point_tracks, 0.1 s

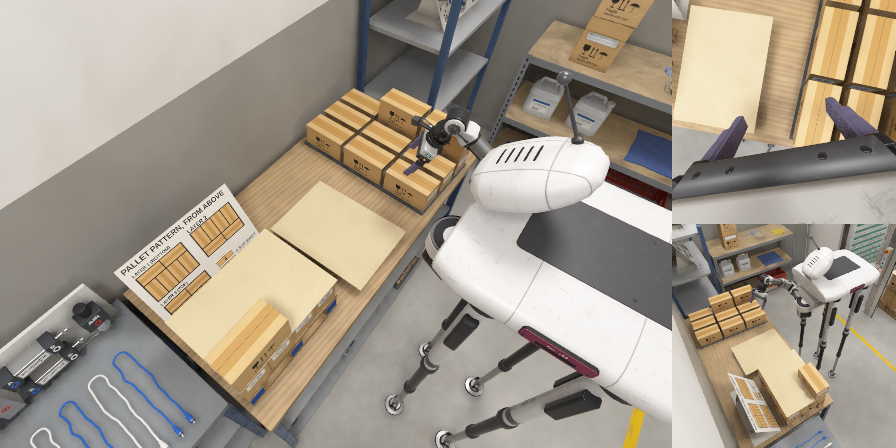R 255 -223 1281, -44 34 83, 27 -84 48, 110. Base. Camera 2081, 0 -56 -83
0: (432.6, 139.2, 1.181)
1: (406.2, 172.3, 1.250)
2: (412.9, 143.7, 1.312)
base: (0.000, 0.000, 0.000)

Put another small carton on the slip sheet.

0: (440.9, 131.5, 1.210)
1: (412.6, 162.3, 1.281)
2: (422.3, 135.8, 1.342)
